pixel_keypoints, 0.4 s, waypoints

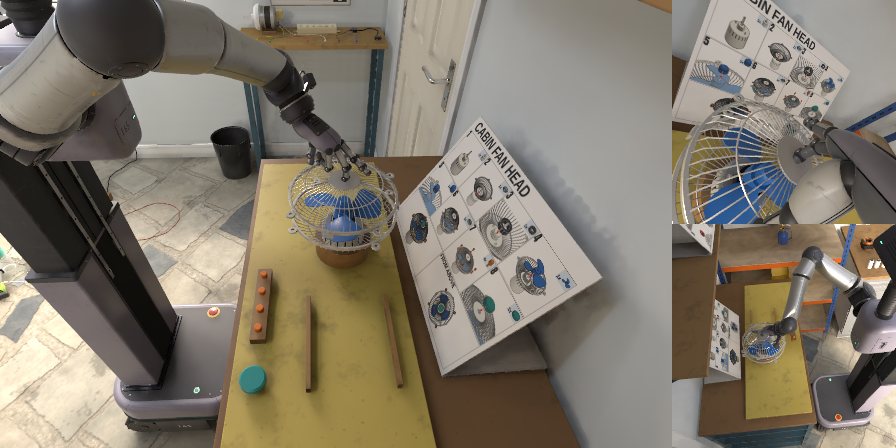R -13 -109 718, 4 67 74, 80 43 -43, 81, tips 11 -6 104, 23 122 80, 3 78 106, -9 34 55. Base. Camera 630, 1 -72 -69

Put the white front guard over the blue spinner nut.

R489344514t500500500i500501499m500499500r500500500 B500500500
